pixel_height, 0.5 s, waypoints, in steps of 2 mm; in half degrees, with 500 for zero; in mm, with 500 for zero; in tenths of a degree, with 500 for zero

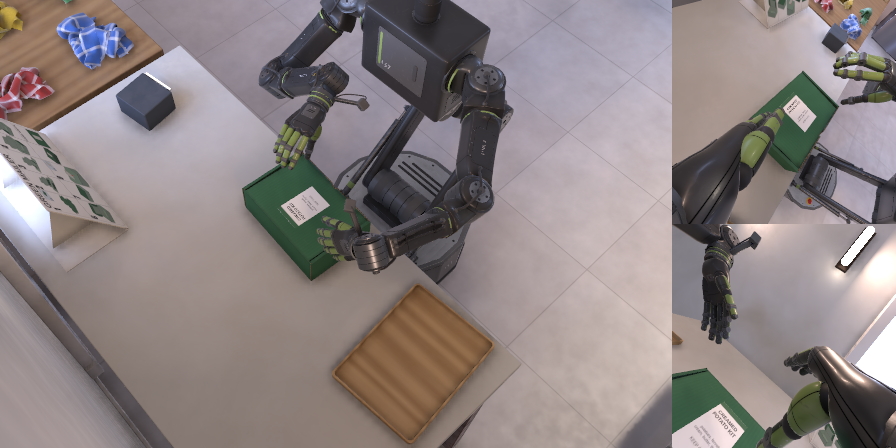R -74 1496 1046, -30 77 -57, -36 -64 -68, 96, tips 15 -12 123, 21 105 125, 4 107 125, -13 107 122, -28 105 102. L 72 1485 861, 40 54 74, 83 -55 -4, 30, tips 55 -104 75, 27 -144 97, 4 -153 102, -17 -145 97, -40 -122 85. Base. Camera 2506, 1 87 50, 100 -1 0

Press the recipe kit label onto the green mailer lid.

R265138531500500500500t501501500i500502499m500500500r500499500l501500500 L375225519500500500499t500500500i500500500m500500500r500500500l500500500 B500500500
